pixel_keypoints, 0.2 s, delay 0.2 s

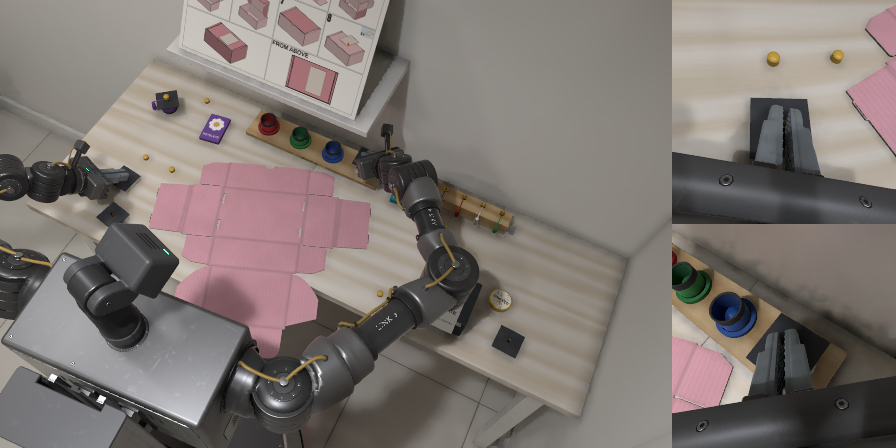R 79 -171 1566, -27 -28 92, 94 -28 19, 5. L -542 -124 1579, 54 -14 83, 69 64 -34, 5. Camera 2138, 3 -49 -87

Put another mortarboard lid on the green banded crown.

R547413504527401504533398503 L245431500288429501285422499
